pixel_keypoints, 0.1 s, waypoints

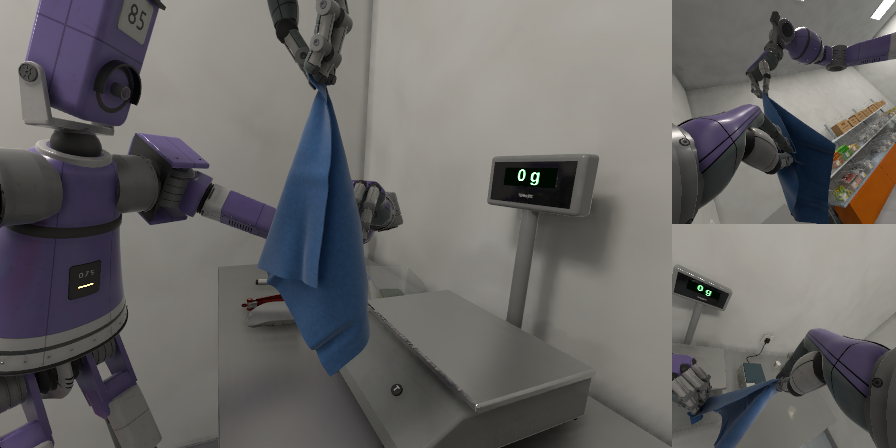R -14 -147 294, 23 97 10, 93 -19 -31, 0, tips 14 41 125, 18 51 126, 3 48 126, -12 47 122. L 8 16 419, -31 63 -72, 13 77 62, 0, tips 15 -43 123, 22 -55 126, 4 -52 124, -13 -48 122. Camera 1290, 4 -98 -17

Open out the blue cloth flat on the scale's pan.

R454107496475277497494266497t504523490i501484493m502493496r500501500 L526451498507539513503505482t500520501i499483500m500484500r499476501
